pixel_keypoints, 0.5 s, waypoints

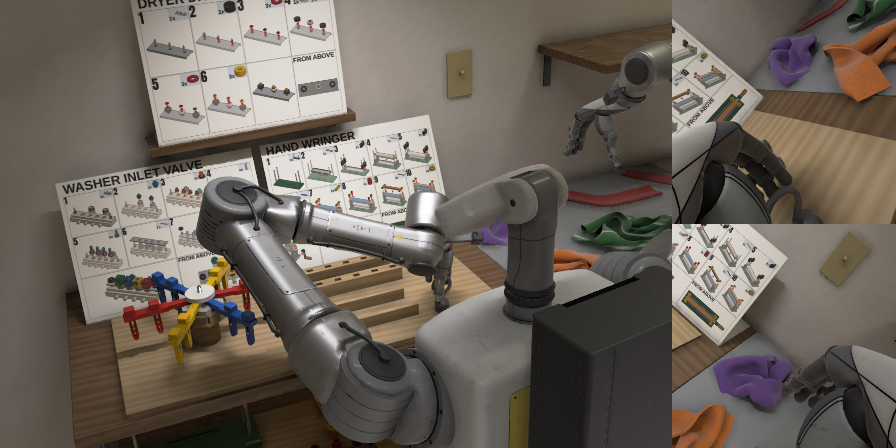R 528 -139 1564, 8 90 42, -46 -34 82, 104, tips 9 -10 133, 25 112 135, 7 113 135, -11 113 131. L 209 125 1497, 7 90 42, -17 43 -89, 56, tips 13 -14 134, 25 -89 135, 7 -84 135, -11 -88 131. Base. Camera 826, -8 -90 -42

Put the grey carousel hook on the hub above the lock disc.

R757314500775411500732387500 L603534511603626515605602507t501491500i500510500m500503500r500506500 B500500500
